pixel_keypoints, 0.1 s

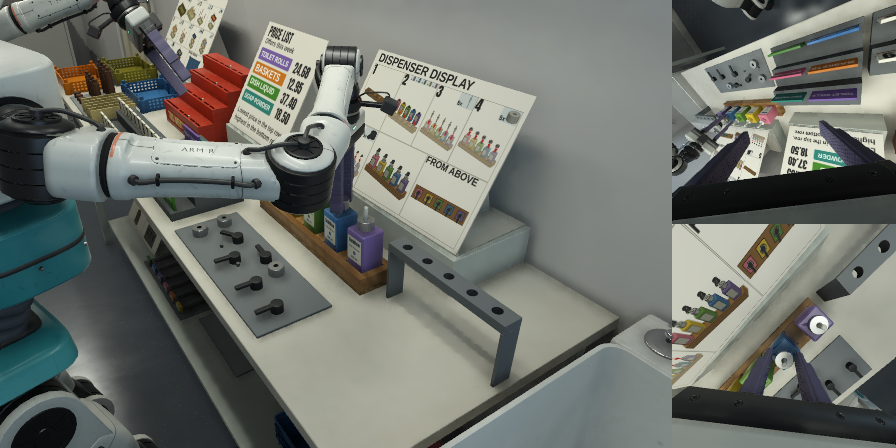R 10 -44 1039, 0 86 51, -36 48 -80, 41. L -355 -326 1245, 60 78 20, -32 0 95, 128. Base. Camera 1445, 0 -86 -51

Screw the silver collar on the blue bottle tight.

R505377500503453501506475498 B500500500
